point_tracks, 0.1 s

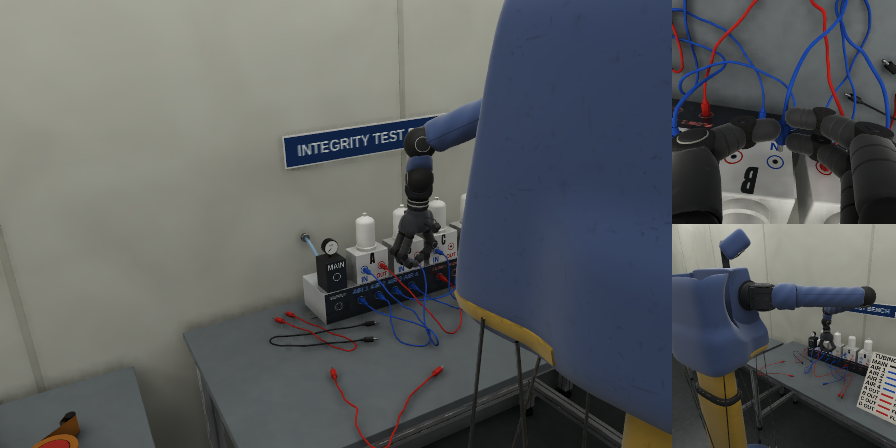R 230 116 1600, 0 92 40, -84 22 -50, 4, tips 0 -15 159, 15 10 159, -15 13 161. Base. Camera 799, -6 -94 -32
0: (415.5, 225.2, 1.552)
1: (416.3, 261.5, 1.606)
2: (410.0, 263.7, 1.593)
3: (0.000, -0.015, 0.159)
4: (0.015, 0.010, 0.159)
5: (-0.015, 0.013, 0.161)
base: (0.000, 0.000, 0.000)

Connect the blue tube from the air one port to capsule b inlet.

0: (412.7, 226.5, 1.563)
1: (413.0, 262.5, 1.617)
2: (407.7, 264.3, 1.607)
3: (0.000, 0.003, 0.147)
4: (0.015, -0.003, 0.152)
5: (-0.015, -0.004, 0.151)
